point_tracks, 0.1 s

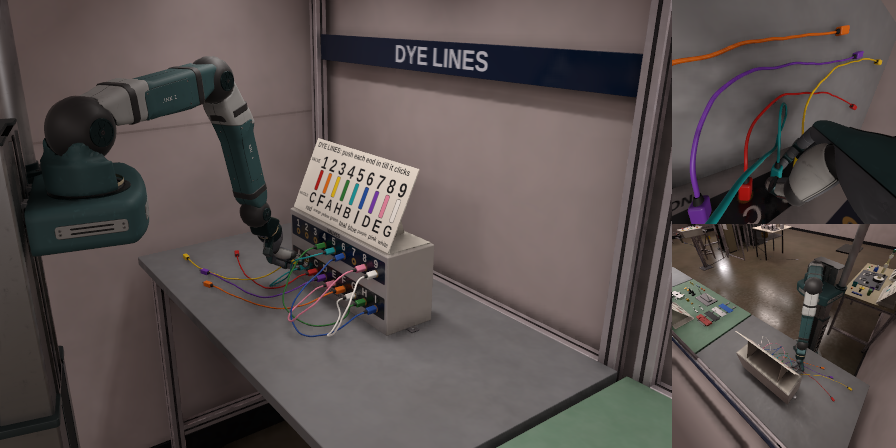R -95 112 1700, 82 42 39, -55 37 75, 8, tips 18 32 124, 15 64 126, 7 45 64. Base. Camera 737, -1 -94 -34
0: (262.1, 246.2, 1.653)
1: (302.7, 262.5, 1.689)
2: (297.6, 265.7, 1.710)
3: (0.018, 0.032, 0.124)
4: (0.015, 0.064, 0.126)
5: (0.007, 0.045, 0.064)
base: (0.000, 0.000, 0.000)

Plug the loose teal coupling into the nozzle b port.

0: (256.1, 245.5, 1.642)
1: (297.2, 261.5, 1.679)
2: (291.6, 265.1, 1.702)
3: (0.016, 0.029, 0.124)
4: (0.015, 0.065, 0.125)
5: (0.007, 0.044, 0.069)
